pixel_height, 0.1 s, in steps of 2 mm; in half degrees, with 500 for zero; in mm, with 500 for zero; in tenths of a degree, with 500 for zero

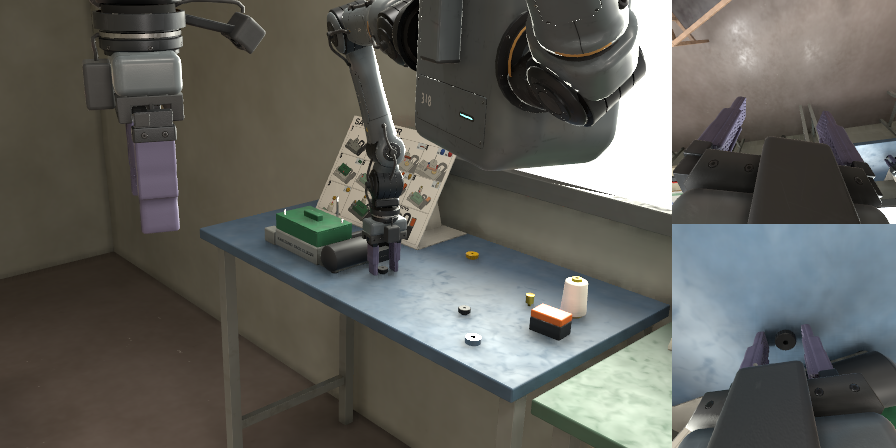R 117 713 1709, 0 100 0, -91 0 -42, 44. L -152 196 620, 0 100 0, -31 0 95, 94. Base. Camera 1550, 0 33 94, 100 -1 0

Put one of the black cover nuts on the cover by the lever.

R383266418500500500460 L152196677 B500500500
